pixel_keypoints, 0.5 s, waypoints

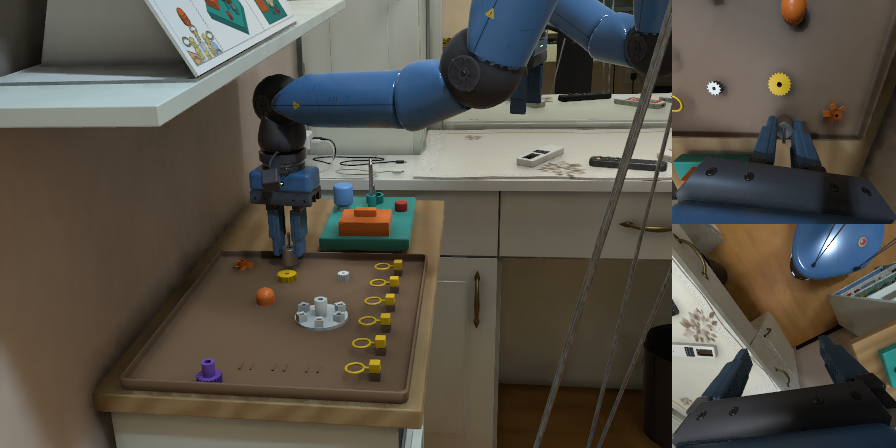R 366 -235 1533, 5 94 34, -48 32 -81, 94. L -71 34 1212, 5 94 34, -95 -7 32, 22. Base. Camera 481, -5 -94 -34

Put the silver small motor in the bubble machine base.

R690223500 L489368509487480506500481512 B500500500
